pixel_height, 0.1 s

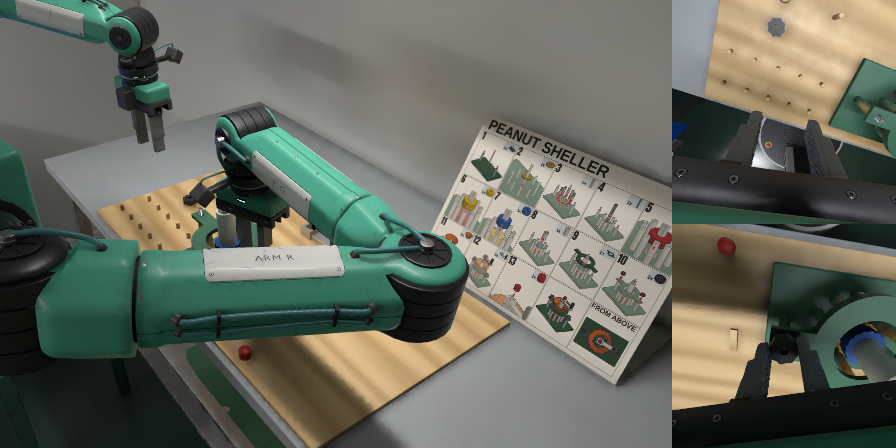R -125 595 838, 0 100 0, -84 0 54, 27. L -350 522 1095, 0 100 0, 75 0 -67, 44. Camera 723, 1 54 84, 100 -1 0

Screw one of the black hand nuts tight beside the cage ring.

R255249129500538500496 L150140201500500500500
